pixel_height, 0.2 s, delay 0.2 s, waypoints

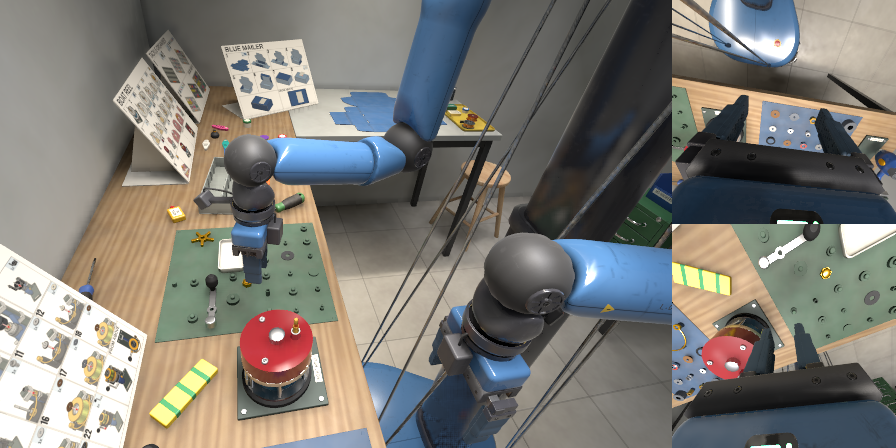R -102 488 479, 0 100 0, 8 0 100, 30. L 202 453 244, 0 100 0, 21 0 -98, 94. Base. Camera 645, 6 61 79, 100 -9 0

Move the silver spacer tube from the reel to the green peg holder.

R282292186500476500500 L456392192 B500500500
